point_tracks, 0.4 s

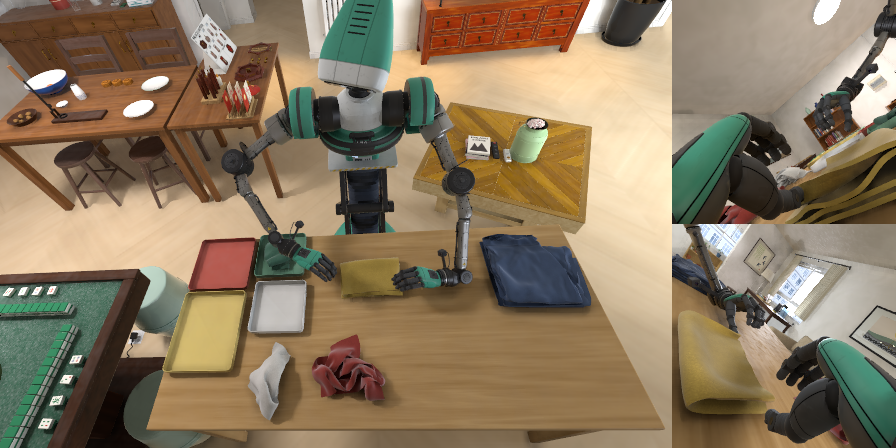R -26 173 1167, 58 70 41, 64 -8 -77, 37, tips 15 21 124, 21 72 125, 4 73 126, -13 73 122, -28 75 109. L 221 207 1141, -84 44 33, 52 46 72, 40, tips 15 -19 125, 21 -74 126, 4 -75 125, -13 -75 121, -28 -77 109. Base. Camera 1108, -9 -61 -79
0: (307.2, 248.9, 1.118)
1: (323.0, 270.9, 1.189)
2: (332.7, 271.4, 1.146)
3: (0.015, 0.021, 0.124)
4: (0.021, 0.072, 0.125)
5: (0.004, 0.073, 0.126)
6: (-0.013, 0.073, 0.122)
7: (-0.028, 0.075, 0.109)
10: (429.7, 268.4, 1.102)
11: (401.1, 284.6, 1.163)
12: (394.6, 278.9, 1.120)
13: (0.015, -0.019, 0.125)
14: (0.021, -0.074, 0.126)
15: (0.004, -0.075, 0.125)
16: (-0.013, -0.075, 0.121)
17: (-0.028, -0.077, 0.109)
base: (0.000, 0.000, 0.000)

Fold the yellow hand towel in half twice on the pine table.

0: (307.2, 248.8, 1.118)
1: (323.0, 270.9, 1.189)
2: (332.8, 271.4, 1.146)
4: (0.021, 0.073, 0.125)
5: (0.004, 0.074, 0.126)
6: (-0.013, 0.073, 0.121)
7: (-0.028, 0.074, 0.109)
10: (428.9, 268.1, 1.099)
11: (401.0, 284.7, 1.163)
12: (393.9, 279.2, 1.120)
17: (-0.027, -0.077, 0.109)
